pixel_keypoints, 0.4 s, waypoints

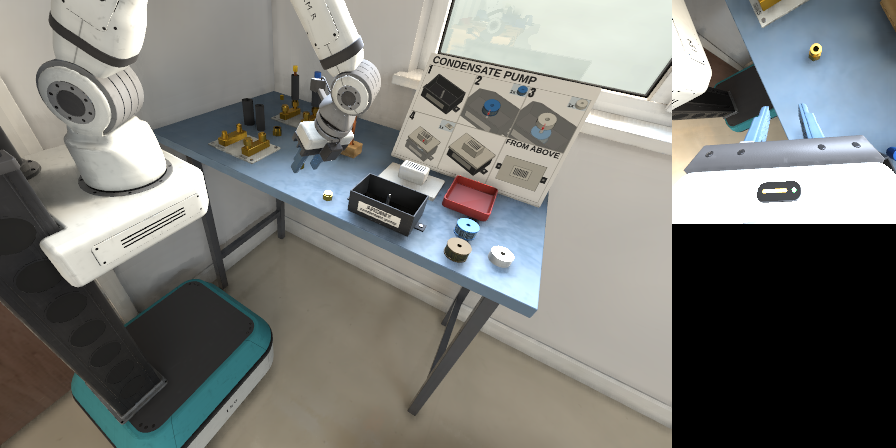R -68 -133 676, -45 42 79, 77 -26 58, 41. Camera 1222, 9 -76 -64

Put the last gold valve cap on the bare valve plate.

R495350509468426493483407502
